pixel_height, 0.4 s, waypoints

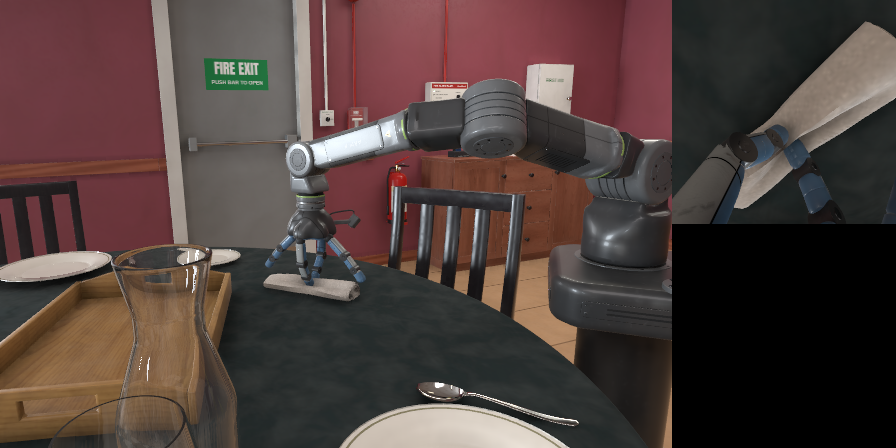R -56 317 957, 0 100 -1, -50 -1 -87, 1, tips 0 -6 149, 115 0 129, 0 11 150, -115 0 129. Camera 347, 0 21 98, 100 2 0

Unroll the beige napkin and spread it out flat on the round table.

R312266053500500500499t500531478i492500507m500459466r508500507
